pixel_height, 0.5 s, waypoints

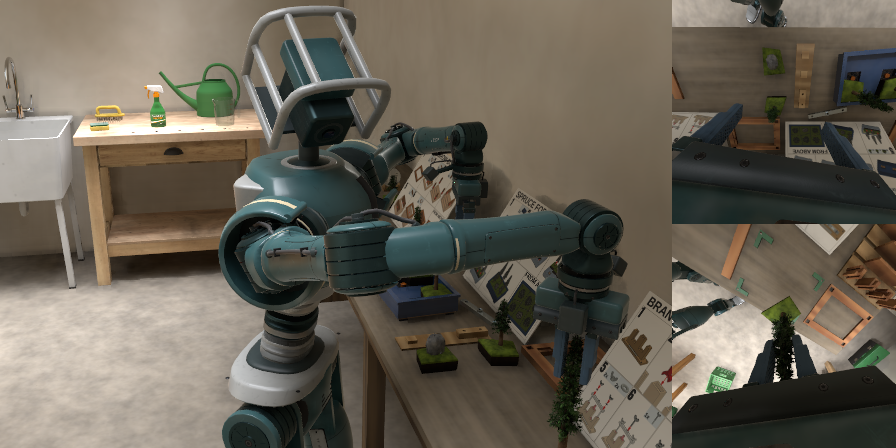R 325 530 893, 0 100 0, 84 0 -55, 24. L 283 563 1547, 0 100 0, 3 0 100, 110. Base. Camera 877, 0 34 94, 100 0 0

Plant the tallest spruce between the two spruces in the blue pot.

R572369347500500500476 L463228315 B494510508
